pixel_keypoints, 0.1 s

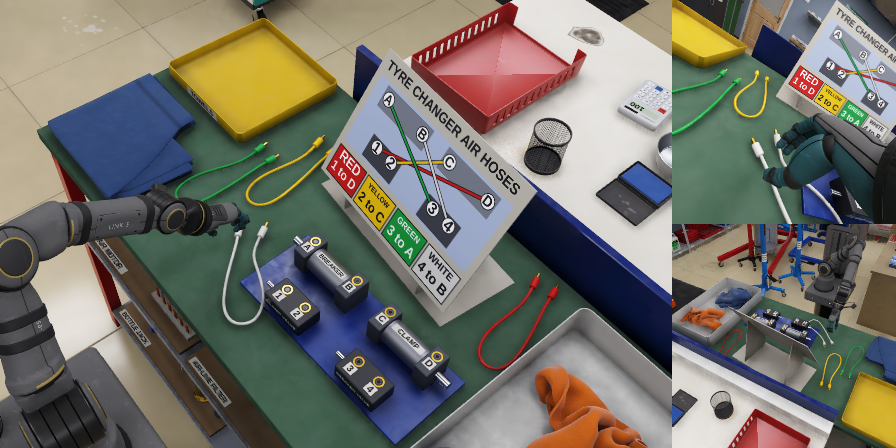R -219 8 1548, -7 41 91, 91 -34 23, 30, tips 13 18 105, 18 61 105, 3 61 105. Base. Camera 1315, 4 -61 -80

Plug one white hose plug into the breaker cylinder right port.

R388463502381508503402497501t500505499i500497500m500499500 B500500500
